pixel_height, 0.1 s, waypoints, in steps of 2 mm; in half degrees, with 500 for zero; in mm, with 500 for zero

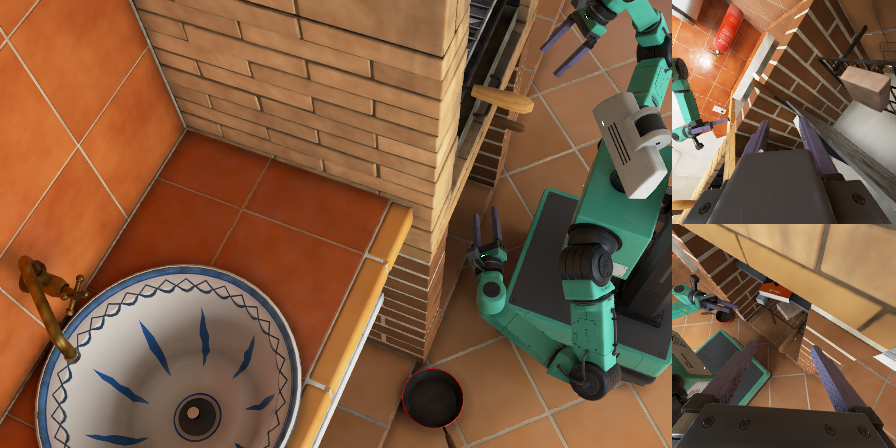R 409 1470 1221, -61 76 -23, -21 13 97, 80. L 242 1700 924, 4 8 100, -78 62 -2, 43. Camera 2136, -7 88 47, 100 8 0

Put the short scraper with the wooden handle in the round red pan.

R550065321 L484219206
